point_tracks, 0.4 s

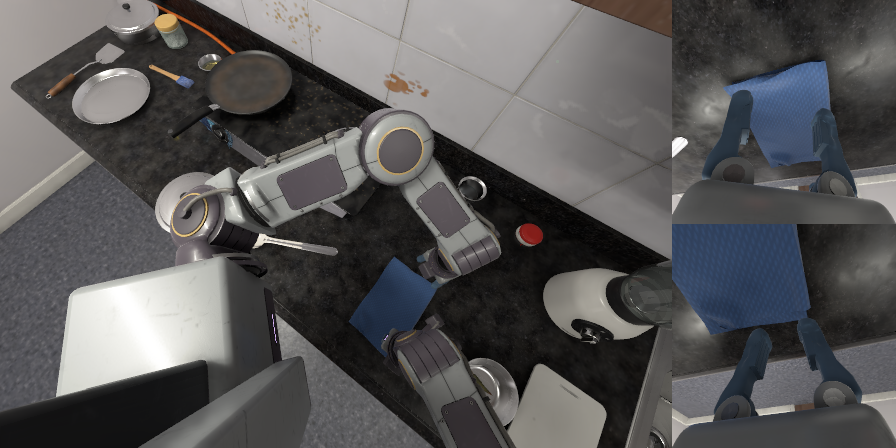R 134 280 595, 0 36 93, 80 56 -22, 25. L 230 115 637, 0 36 93, 39 86 -33, 54. Base. Camera 737, 0 -36 -93
0: (406.9, 350.2, 0.484)
1: (385.2, 338.9, 0.600)
2: (401.8, 352.0, 0.590)
10: (448.6, 258.5, 0.525)
11: (436.6, 284.0, 0.625)
12: (421.4, 256.3, 0.650)
base: (0.000, 0.000, 0.000)

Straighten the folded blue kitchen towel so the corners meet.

0: (389.7, 338.3, 0.493)
1: (371.4, 329.5, 0.610)
2: (387.7, 342.4, 0.600)
10: (423.6, 239.7, 0.534)
11: (410.5, 270.8, 0.631)
12: (405.7, 238.4, 0.660)
